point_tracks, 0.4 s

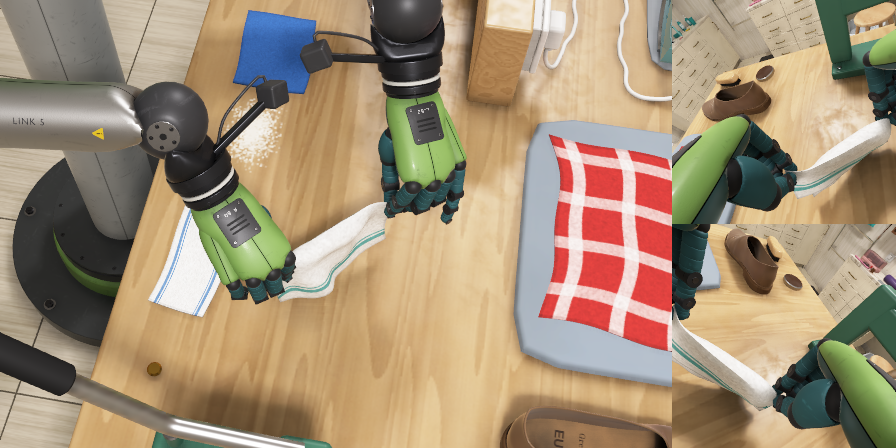R -65 52 997, 11 43 90, 56 72 -41, 0, tips 14 44 123, 22 54 127, 4 42 123, -12 47 121, -27 49 110. L 65 -23 1009, -16 54 82, -39 -80 45, 0, tips 16 -41 123, 21 -52 126, 5 -41 122, -12 -47 122, -28 -87 109. Camera 1865, 2 -49 -87
0: (254.5, 224.3, 0.889)
1: (270.6, 264.1, 1.001)
2: (280.3, 277.7, 0.993)
3: (0.014, 0.044, 0.123)
4: (0.022, 0.054, 0.127)
5: (0.004, 0.042, 0.123)
6: (-0.012, 0.047, 0.121)
7: (-0.027, 0.049, 0.110)
10: (419.3, 134.6, 0.910)
11: (389.6, 195.1, 1.014)
12: (397.2, 209.4, 1.005)
13: (0.016, -0.041, 0.123)
14: (0.021, -0.052, 0.126)
15: (0.005, -0.041, 0.122)
16: (-0.012, -0.047, 0.122)
17: (-0.028, -0.087, 0.109)

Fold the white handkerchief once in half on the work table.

0: (264.1, 248.0, 0.896)
1: (279.1, 285.0, 1.008)
2: (288.8, 298.6, 1.000)
3: (0.017, 0.059, 0.117)
4: (0.020, 0.037, 0.121)
6: (-0.012, 0.048, 0.122)
10: (428.3, 158.6, 0.915)
11: (397.9, 216.4, 1.019)
12: (405.6, 230.9, 1.009)
13: (0.017, -0.054, 0.118)
14: (0.020, -0.037, 0.120)
15: (0.005, -0.042, 0.123)
16: (-0.012, -0.048, 0.122)
